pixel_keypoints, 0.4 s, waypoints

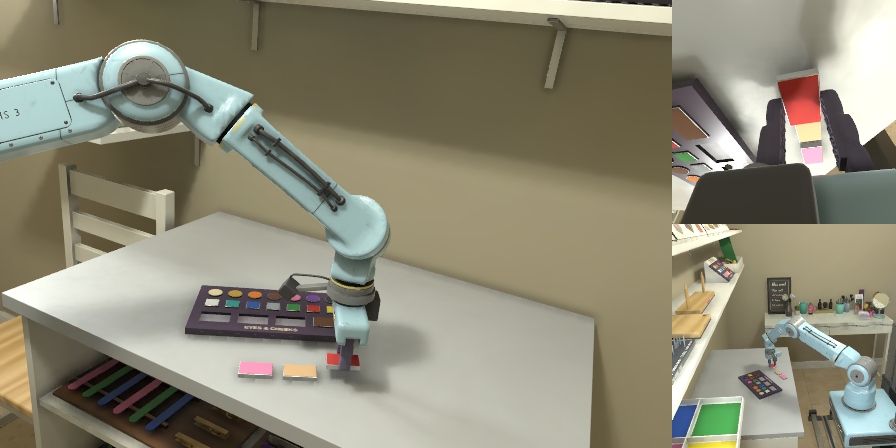R 11 189 784, -11 94 33, 6 34 -94, 29. Camera 478, 10 -94 -34

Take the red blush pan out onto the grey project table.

R515579499506680482507691517
